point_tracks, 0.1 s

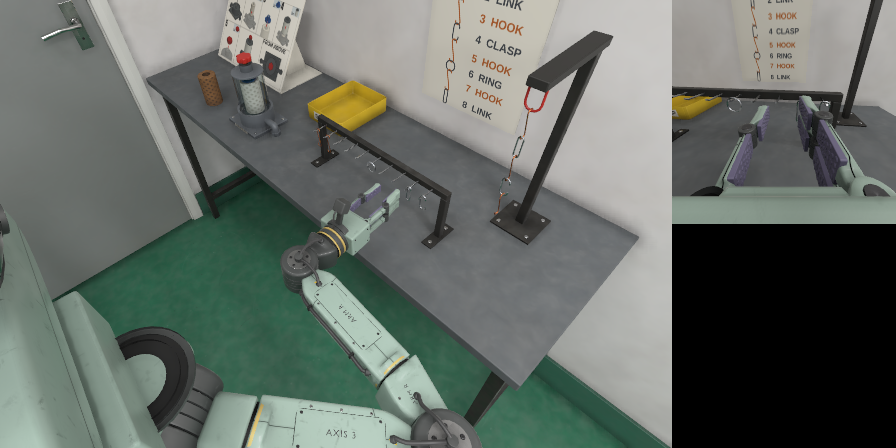R 100 -58 850, 67 -58 46, 74 48 -48, 37. Base. Camera 738, -5 -66 -75
0: (344.6, 228.7, 0.794)
1: (371.5, 189.6, 0.863)
2: (393.1, 201.6, 0.836)
base: (0.000, 0.000, 0.000)

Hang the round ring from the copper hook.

0: (335.3, 218.8, 0.816)
1: (364.1, 182.0, 0.883)
2: (384.3, 194.0, 0.855)
